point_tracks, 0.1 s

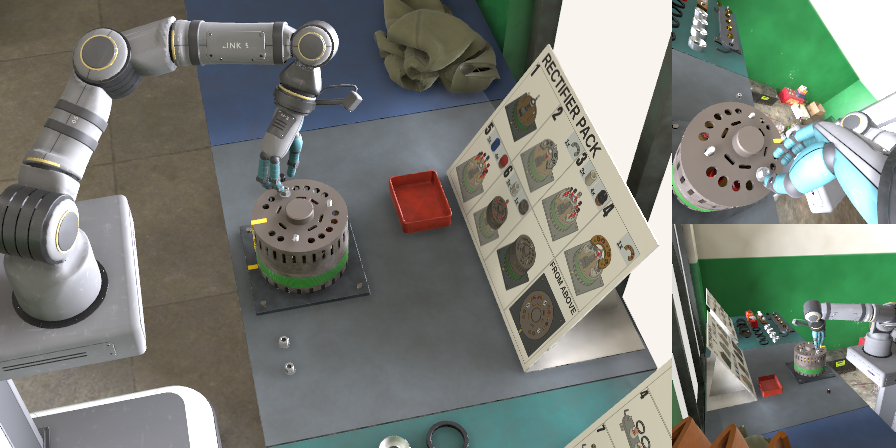R -82 -73 1535, 2 65 76, -62 61 -50, 22, tips 13 22 105, 20 56 106, 5 57 106. Base. Camera 1279, -2 -65 -76
0: (277.0, 120.1, 1.444)
1: (291.0, 168.5, 1.546)
2: (273.5, 184.3, 1.525)
3: (0.013, 0.022, 0.105)
4: (0.020, 0.056, 0.106)
5: (0.005, 0.057, 0.106)
base: (0.000, 0.000, 0.000)

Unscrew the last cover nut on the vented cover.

0: (277.0, 119.7, 1.445)
1: (291.1, 167.9, 1.547)
2: (273.3, 183.5, 1.526)
3: (0.013, 0.021, 0.105)
4: (0.020, 0.057, 0.106)
